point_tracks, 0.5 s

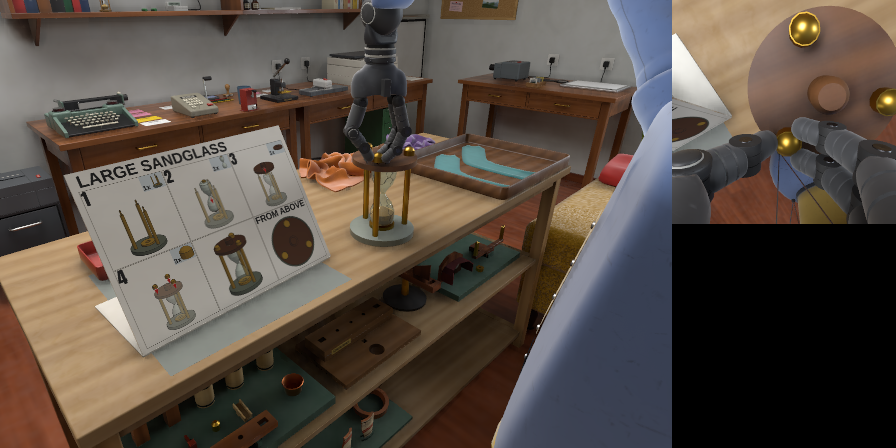R 85 -150 937, 0 90 44, 97 -11 21, 11, tips 0 -17 175, 15 16 178, -15 17 177. Base. Camera 493, -1 -90 -44
0: (377.7, 92.3, 0.884)
1: (368.4, 151.8, 0.934)
2: (382.7, 150.7, 0.941)
3: (0.000, -0.017, 0.175)
4: (0.015, 0.016, 0.178)
5: (-0.015, 0.017, 0.177)
base: (0.000, 0.000, 0.000)

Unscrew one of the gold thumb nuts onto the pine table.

0: (378.9, 91.7, 0.882)
1: (374.3, 152.1, 0.927)
2: (379.1, 149.7, 0.942)
3: (0.000, -0.006, 0.170)
4: (0.015, 0.006, 0.174)
5: (-0.015, 0.007, 0.173)
